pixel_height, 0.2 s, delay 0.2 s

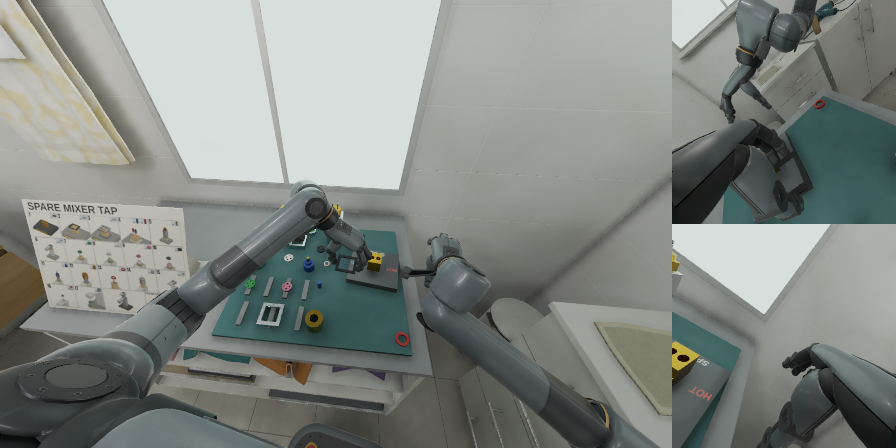R 258 485 376, 12 94 32, 34 -34 88, 96, tips 17 -13 122, 29 106 123, 6 107 125, -18 107 121. L 31 495 381, 0 100 0, -98 0 21, 51, tips 16 -11 123, 26 -78 125, 6 -79 125, -13 -42 57. Base. Head 15 43. Camera 598, 0 68 74, 100 0 0

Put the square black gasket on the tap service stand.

R431261113500500500500t500500500i500500500m500500500r500500500 L374249109500501500485t501489499i499506499m500506499r500501500 B500500500
